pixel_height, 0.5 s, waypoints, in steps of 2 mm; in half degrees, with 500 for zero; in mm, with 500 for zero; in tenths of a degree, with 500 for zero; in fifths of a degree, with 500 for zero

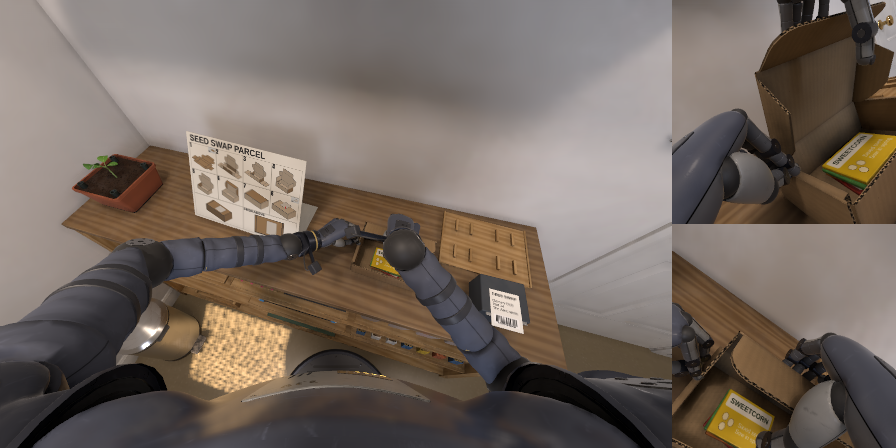R 147 562 327, 3 99 11, 31 -12 94, 70, tips 15 4 124, 21 89 125, 4 89 125, -12 90 122, -27 90 109. L 65 655 377, 63 77 11, -61 58 -55, 0, tips 13 -50 121, 22 -48 125, 3 -54 126, -13 -47 121, -28 -49 109. Base. Head 0 56. Camera 1548, 0 83 56, 100 0 0

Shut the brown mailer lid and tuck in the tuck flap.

R387244490498500501498t500500500i500498501m500498501r500500500l499502500 L355243441499500502500t503502501i499504499m500503498r500500500l500500500 B500500500
